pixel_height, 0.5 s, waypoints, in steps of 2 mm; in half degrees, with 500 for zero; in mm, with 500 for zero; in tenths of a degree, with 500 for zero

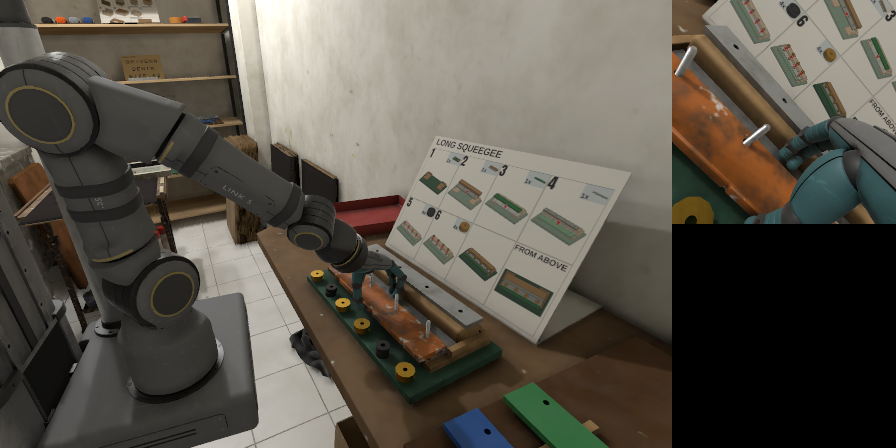R 56 381 530, 7 100 3, 89 -7 46, 57, tips 13 5 104, 18 75 105, 4 73 105. Base. Camera 1280, -2 40 91, 100 5 0

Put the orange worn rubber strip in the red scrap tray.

R376298447500500500501t500500500m500502500
